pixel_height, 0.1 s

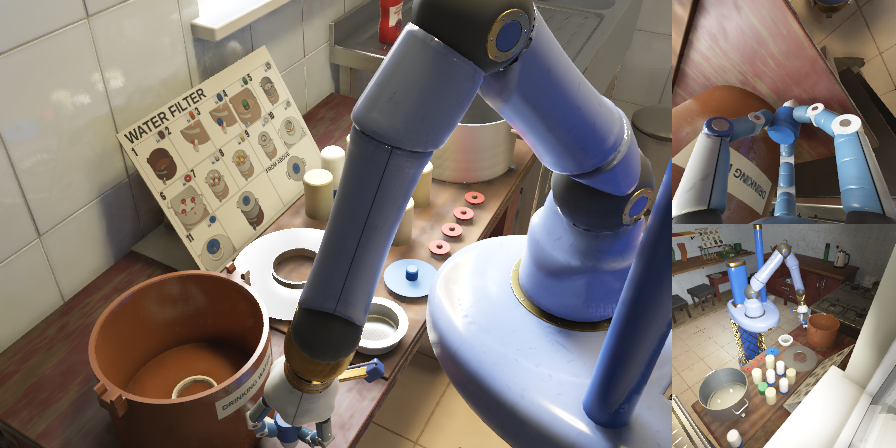R -70 728 506, -22 95 21, -22 16 -96, 30, tips 0 -22 146, 23 7 145, -17 16 145. Base. Camera 805, -1 62 79, 100 1 0

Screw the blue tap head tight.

R288421076500518501485t500512495i479503493m507482494 B500500500
